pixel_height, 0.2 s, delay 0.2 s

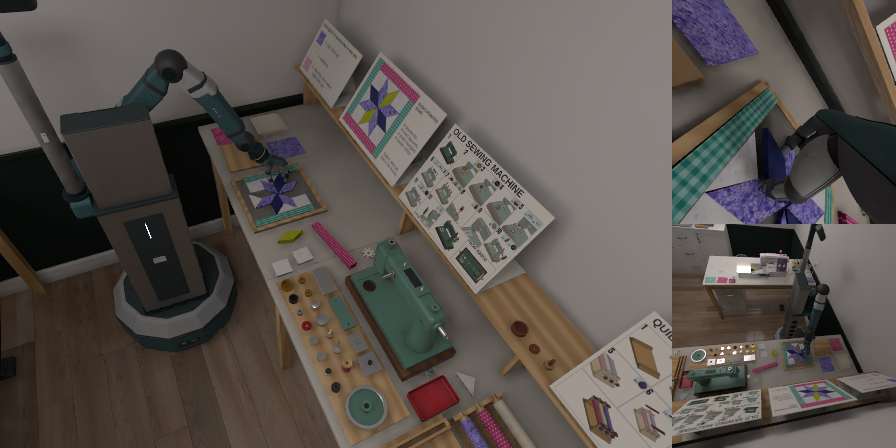R -149 1213 1280, 10 97 -21, 91 0 42, 24, tips 14 19 124, 15 73 125, 7 44 69. Base. Camera 1247, 5 75 66, 100 -7 0

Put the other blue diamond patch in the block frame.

R278180034500500500504t500498500i500504500m500500502 B500500500
